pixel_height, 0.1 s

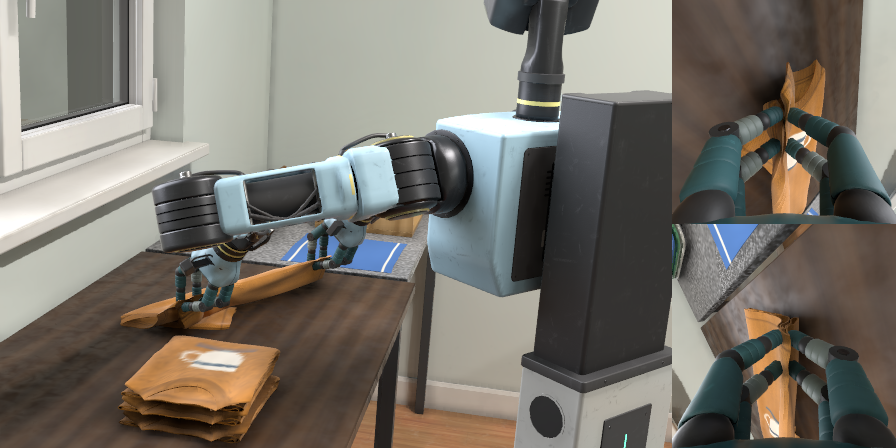R -1 538 1804, -48 80 37, 63 60 -49, 0, tips 19 -7 131, 19 9 131, -19 9 131, -19 -7 131. L -219 538 1522, -47 80 36, -64 -60 49, 1, tips 17 9 131, 19 -8 130, -19 -10 128, -19 7 128. Base. Camera 602, 1 25 97, 100 -6 0

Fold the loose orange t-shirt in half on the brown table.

R320259062500500500500t499523486i500467478m500466477r500534477 L192299061500500500499t501477487i500531479m500523487r500476484 B500500500
